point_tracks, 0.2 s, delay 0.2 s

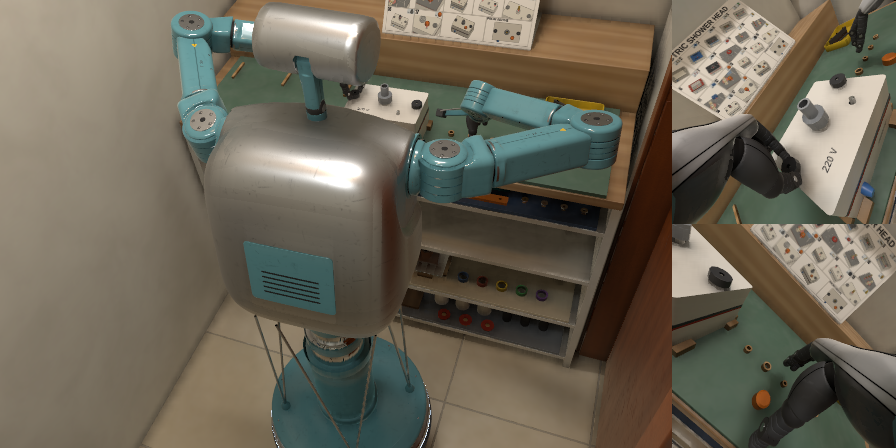R 354 -224 1630, 10 66 75, 32 -73 60, 96, tips 15 -12 123, 21 102 125, 4 106 125. L 50 -350 1711, 10 65 75, -71 58 -41, 12, tips 16 -28 124, 15 -65 125, 7 -45 63. Base. Camera 1984, -10 -66 -74
0: (478.4, 96.2, 1.540)
1: (470.9, 149.6, 1.595)
2: (479.7, 119.7, 1.665)
3: (0.015, -0.012, 0.123)
4: (0.021, 0.102, 0.125)
5: (0.004, 0.106, 0.125)
10: (350.1, 52.2, 1.621)
11: (349.6, 93.8, 1.704)
12: (358.0, 87.8, 1.717)
13: (0.016, -0.028, 0.124)
14: (0.015, -0.065, 0.125)
15: (0.007, -0.045, 0.063)
base: (0.000, 0.000, 0.000)

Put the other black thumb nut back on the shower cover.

0: (478.5, 96.0, 1.540)
1: (470.9, 149.5, 1.595)
2: (479.7, 119.6, 1.665)
3: (0.016, -0.012, 0.123)
4: (0.021, 0.106, 0.124)
10: (350.4, 52.3, 1.622)
11: (350.5, 91.7, 1.711)
12: (357.9, 90.4, 1.711)
13: (0.017, -0.041, 0.121)
14: (0.017, -0.052, 0.122)
15: (0.007, -0.044, 0.064)
